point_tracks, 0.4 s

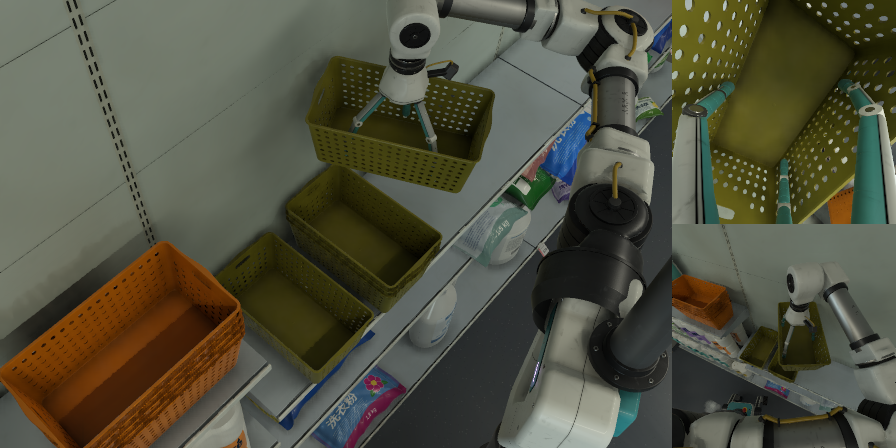R 110 -146 1340, -2 56 83, -28 79 -55, 175, tips 0 -89 202, 83 48 200, -83 48 200. Base. Camera 1443, 2 -57 -82
0: (400.8, 98.3, 1.241)
1: (406.2, 107.1, 1.394)
2: (381.6, 184.0, 1.287)
3: (0.000, -0.089, 0.202)
4: (0.083, 0.048, 0.200)
5: (-0.083, 0.048, 0.200)
base: (0.000, 0.000, 0.000)

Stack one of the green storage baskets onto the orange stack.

0: (372.5, 109.7, 1.164)
1: (376.1, 116.6, 1.317)
2: (359.2, 201.7, 1.209)
3: (0.000, -0.118, 0.190)
4: (0.091, 0.068, 0.191)
5: (-0.091, 0.068, 0.192)
